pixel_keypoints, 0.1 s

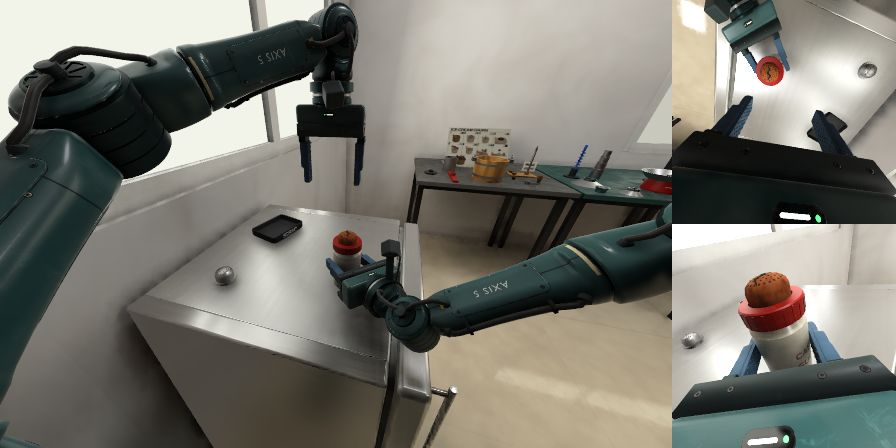R 19 80 497, -43 -30 85, 90 -21 39, 60. L -7 -90 424, 0 88 47, -98 -9 16, 83. Base. Camera 1208, 0 -88 -47

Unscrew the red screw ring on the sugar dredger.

R539596500493559504521546496 L504342497479444496529449498 B500500500
